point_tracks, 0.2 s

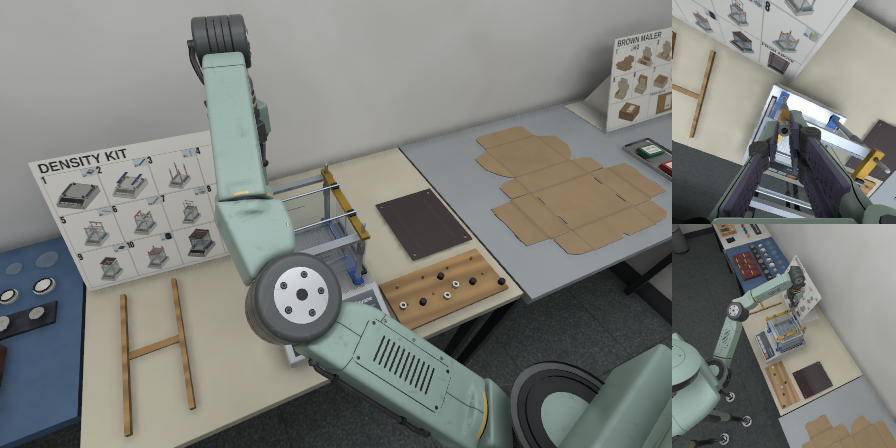R -159 -89 667, -1 65 76, 67 -56 49, 12. Base. Camera 1542, 1 -65 -76
0: (239.5, 121.9, 0.576)
1: (245.0, 180.6, 0.659)
2: (258.3, 172.3, 0.675)
base: (0.000, 0.000, 0.000)

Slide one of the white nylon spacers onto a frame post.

0: (239.8, 124.5, 0.580)
1: (247.9, 181.0, 0.666)
2: (256.3, 175.8, 0.676)
